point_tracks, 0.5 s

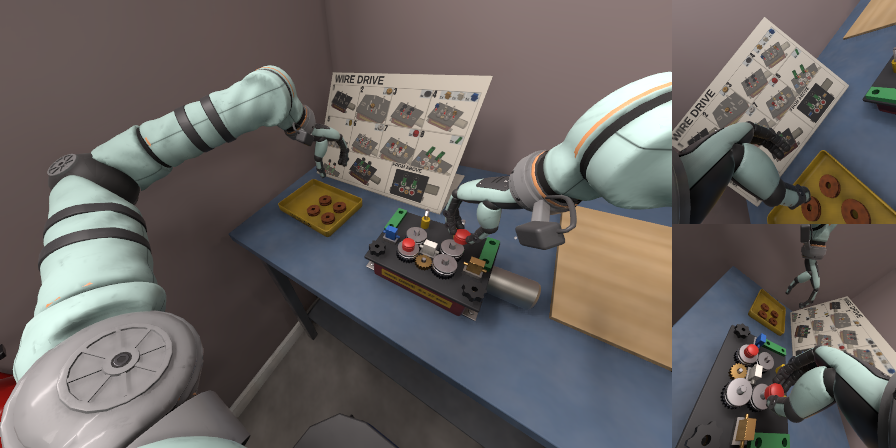R 197 13 345, 14 70 70, -41 -60 68, 14, tips 13 26 104, 20 52 105, 5 53 105. L -7 -133 522, 13 70 70, -72 56 -42, 48, tips 13 -9 105, 20 -70 105, 5 -70 106. Base. Camera 415, -13 -70 -70
0: (490.1, 162.3, 0.261)
1: (472.2, 238.7, 0.333)
2: (454.8, 224.9, 0.356)
3: (0.013, 0.026, 0.104)
4: (0.020, 0.052, 0.105)
5: (0.005, 0.053, 0.105)
10: (323.2, 112.2, 0.438)
11: (320.9, 172.8, 0.508)
12: (342.2, 159.6, 0.537)
13: (0.013, -0.009, 0.105)
14: (0.020, -0.070, 0.105)
15: (0.005, -0.070, 0.106)
base: (0.000, 0.000, 0.000)

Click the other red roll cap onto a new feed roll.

0: (473.2, 178.5, 0.259)
1: (456.9, 246.3, 0.339)
2: (442.7, 242.4, 0.347)
3: (0.014, 0.041, 0.098)
4: (0.019, 0.045, 0.103)
5: (0.005, 0.045, 0.102)
10: (323.3, 112.2, 0.438)
11: (320.8, 172.9, 0.508)
12: (342.3, 159.6, 0.537)
15: (0.005, -0.070, 0.105)
